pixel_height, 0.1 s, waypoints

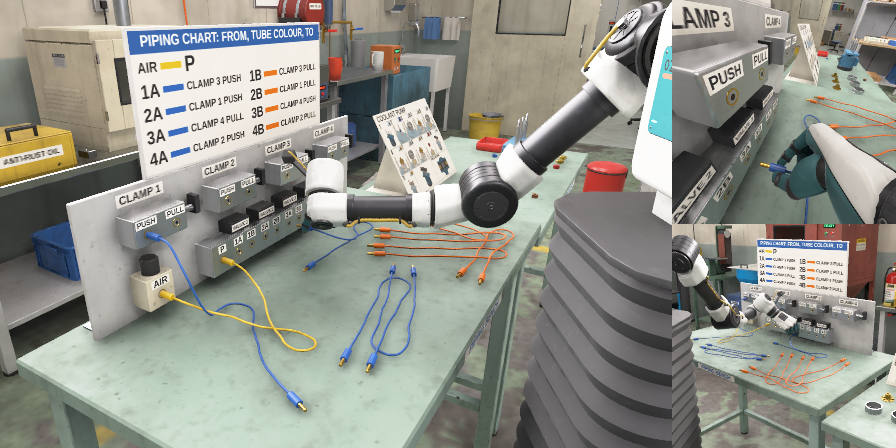R -59 468 1118, -43 87 26, 53 0 85, 1, tips 16 35 125, 16 57 126, 6 45 63, -10 43 56, -22 42 51. Base. Camera 528, 0 38 92, 100 -1 0

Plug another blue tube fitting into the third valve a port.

R308225060500501500499t502513496i502488496m500500500r500500500l500500500 B500500500
